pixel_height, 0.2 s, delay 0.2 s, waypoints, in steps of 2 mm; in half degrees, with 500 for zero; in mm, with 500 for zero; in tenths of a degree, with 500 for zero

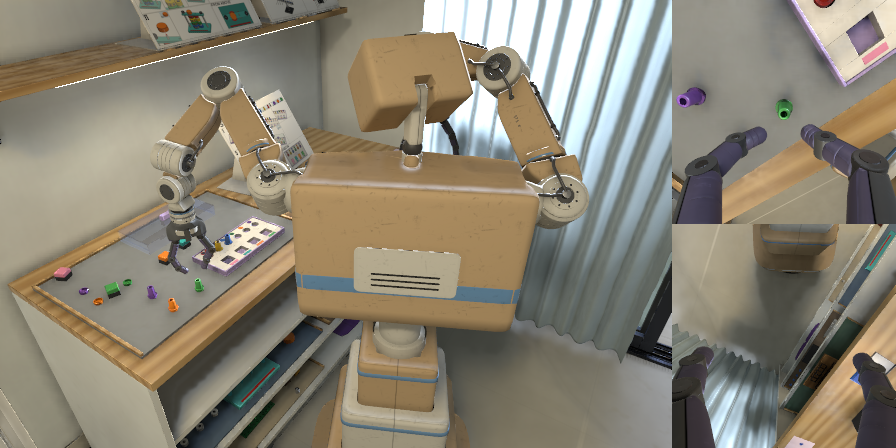R 244 520 1183, 0 100 0, -99 0 14, 126, tips 0 -74 146, 0 74 147. L -379 729 954, -1 100 1, 93 0 38, 31, tips 0 24 146, 0 -24 146. Base. Camera 1600, -1 54 84, 100 2 0

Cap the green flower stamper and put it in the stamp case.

R428150540500500500500 L194267433499500500500t500500499i500500500 B500500500
